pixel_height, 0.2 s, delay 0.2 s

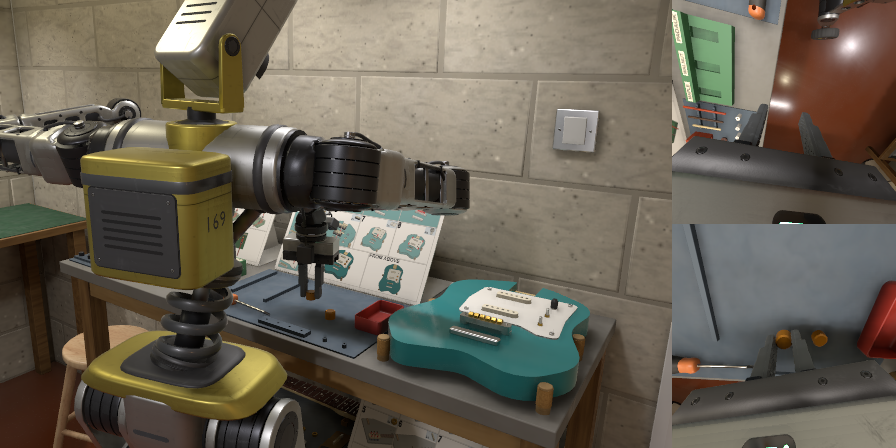R -47 459 1156, 0 100 0, 95 0 -30, 21. L -449 301 1235, 0 100 0, -58 0 -81, 44. Base. Camera 503, 0 26 97, 100 -1 0

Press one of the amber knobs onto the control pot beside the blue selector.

R330266105500500500479 L130208202500500500500 B500500500
